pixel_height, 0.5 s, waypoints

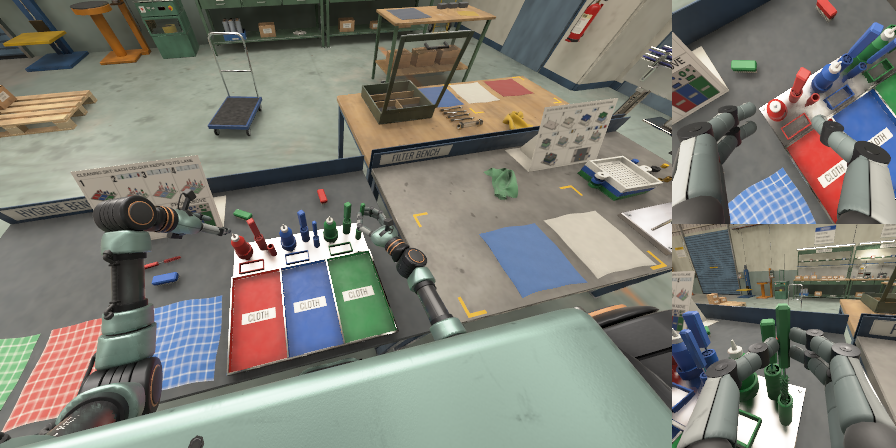R 98 617 490, -53 7 85, 85 -3 53, 9, tips 0 -14 145, 12 13 147, -12 12 147. L -358 541 384, 21 85 49, 92 0 -39, 61, tips 0 40 145, 12 -38 146, -12 -39 146. Base. Head -12 54. Camera 791, 0 81 59, 100 0 0

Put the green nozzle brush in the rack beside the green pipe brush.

R362215161500500500491t500511496i500493497m500491497 L214225249500500500501t500500500i500500500m500500500
